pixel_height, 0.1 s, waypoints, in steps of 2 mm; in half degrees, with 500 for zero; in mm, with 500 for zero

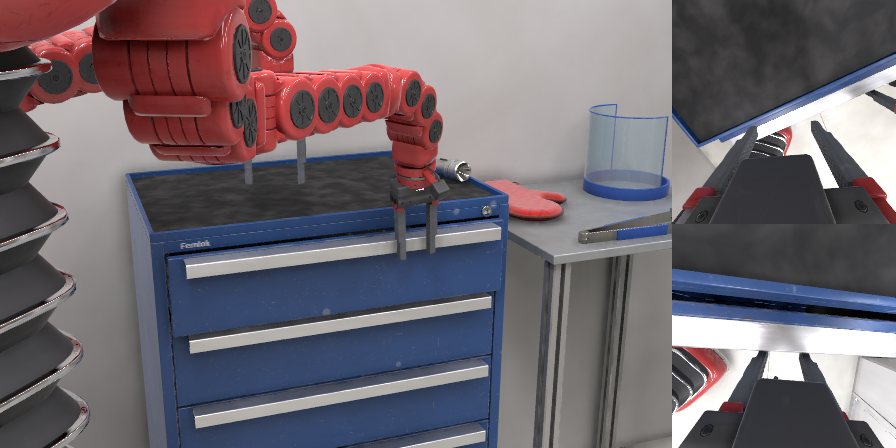R 136 489 1417, 4 98 19, 95 -10 31, 45. L -109 348 1399, 0 100 0, 100 0 -3, 78. Camera 1399, 0 30 96, 100 1 0

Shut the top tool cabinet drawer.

R413245456501499500499 L274176525
